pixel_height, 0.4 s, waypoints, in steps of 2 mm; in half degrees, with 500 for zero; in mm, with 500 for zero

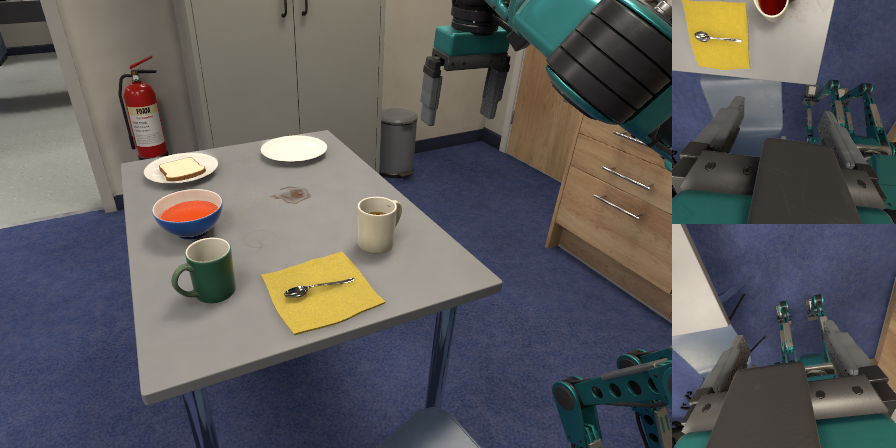R 484 271 902, 0 100 0, 92 0 39, 94. L 186 242 717, -4 100 6, 95 2 31, 94. Camera 1307, -1 52 85, 100 1 0

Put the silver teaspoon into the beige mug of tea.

R592092518 L382167499501538511500
